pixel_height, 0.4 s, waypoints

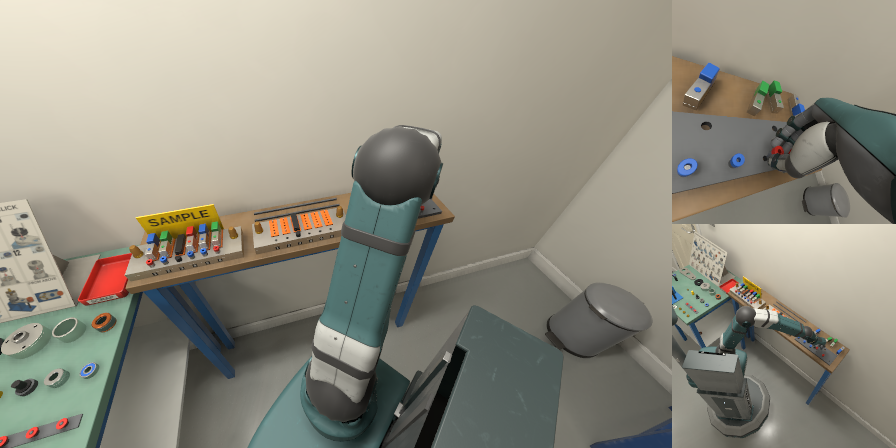R 239 537 654, 0 100 1, 43 -1 90, 9, tips 15 33 124, 24 57 126, 6 57 125. Base. Head -53 44. Camera 600, 0 69 72, 100 0 0

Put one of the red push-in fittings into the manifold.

R380204081500483500491t500506498i499495498m500497499 B500500500 E504499
